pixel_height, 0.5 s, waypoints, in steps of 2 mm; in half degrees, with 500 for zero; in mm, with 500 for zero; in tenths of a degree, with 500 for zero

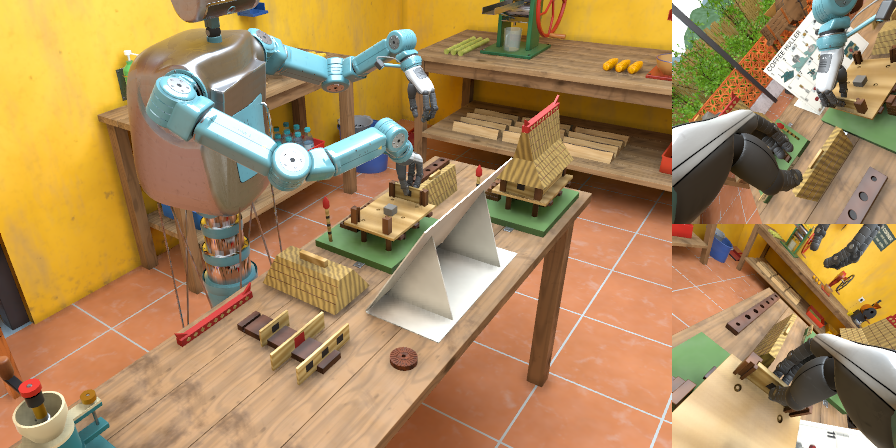R 165 761 1504, 0 100 -2, 65 1 76, 8, tips 15 35 125, 25 58 126, 7 59 125. L 219 624 1709, 0 100 0, -58 0 81, 27, tips 16 -26 124, 24 -68 126, 6 -68 125. Base. Camera 1641, -2 50 87, 100 5 0

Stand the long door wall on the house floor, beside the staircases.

R397186460500522500510t500495499i499506500m500504500 L420114509t500499500i500500500m500500500
